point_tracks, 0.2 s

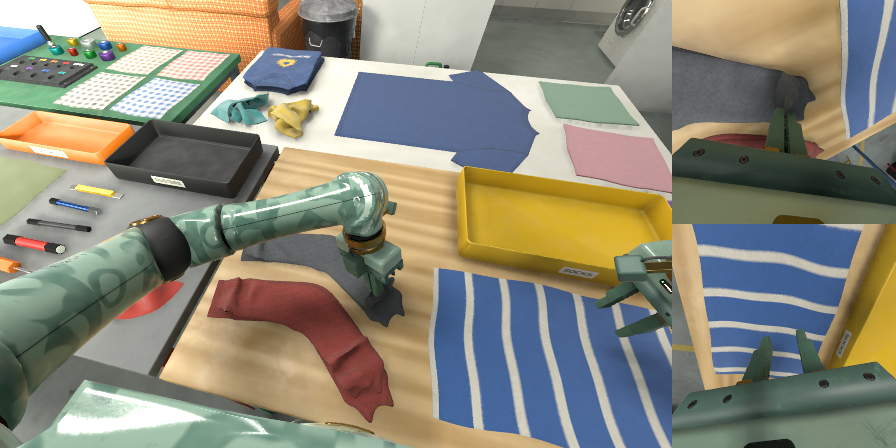R 421 138 431, 0 61 79, -14 -78 61, 33. L 76 121 552, 21 76 61, 65 36 -67, 3. Base. Head 10 52. Camera 1406, 0 -62 -79
0: (695.5, 277.9, 0.336)
1: (629.9, 333.1, 0.414)
2: (603.8, 298.5, 0.447)
10: (365.4, 240.7, 0.479)
11: (378.9, 289.1, 0.545)
12: (370.1, 283.1, 0.560)
base: (0.000, 0.000, 0.000)
head: (0.173, 0.907)

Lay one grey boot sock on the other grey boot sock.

0: (695.0, 277.9, 0.336)
1: (629.7, 333.1, 0.415)
2: (603.6, 298.5, 0.447)
10: (361.4, 238.7, 0.484)
11: (378.1, 288.1, 0.545)
12: (368.4, 281.8, 0.563)
